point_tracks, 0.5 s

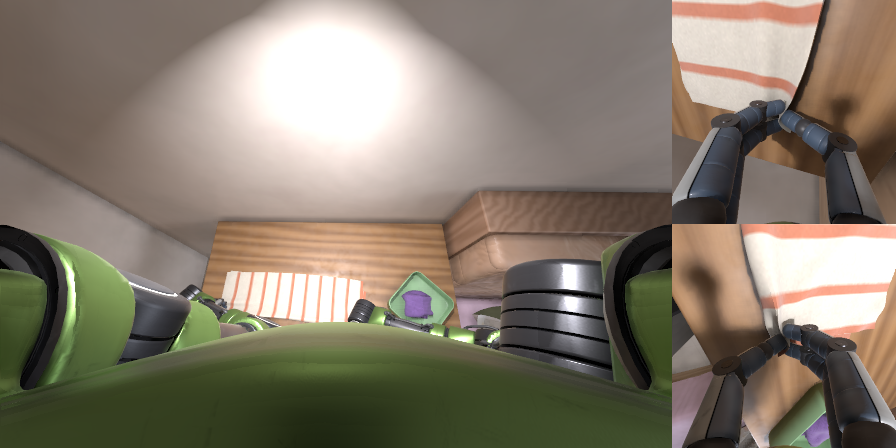R 82 382 931, 2 15 99, 3 -99 15, 0, tips 0 -6 143, 12 7 145, -12 6 144. L -461 344 956, 1 15 99, -3 99 -15, 0, tips 0 6 142, 12 -7 144, -12 -7 144. Base. Head 0 66. Camera 1821, 0 -41 -91
0: (358.5, 329.4, 0.812)
1: (355.9, 323.2, 0.929)
2: (356.0, 317.8, 0.932)
3: (0.000, -0.006, 0.143)
4: (0.012, 0.007, 0.145)
5: (-0.012, 0.006, 0.144)
10: (203.9, 315.3, 0.837)
11: (220.1, 311.0, 0.954)
12: (220.7, 305.8, 0.957)
13: (0.000, 0.006, 0.142)
14: (0.012, -0.007, 0.144)
15: (-0.012, -0.007, 0.144)
base: (0.000, 0.000, 0.000)
head: (0.000, 1.152)

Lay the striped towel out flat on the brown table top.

0: (357.9, 329.8, 0.817)
1: (355.6, 323.5, 0.934)
2: (355.9, 318.2, 0.937)
3: (0.000, 0.011, 0.133)
4: (0.012, -0.006, 0.139)
5: (-0.012, -0.007, 0.138)
10: (203.9, 317.5, 0.839)
11: (220.3, 313.2, 0.956)
12: (221.0, 308.0, 0.959)
13: (0.000, -0.010, 0.133)
14: (0.012, 0.005, 0.139)
15: (-0.012, 0.006, 0.138)
head: (0.001, 1.151)
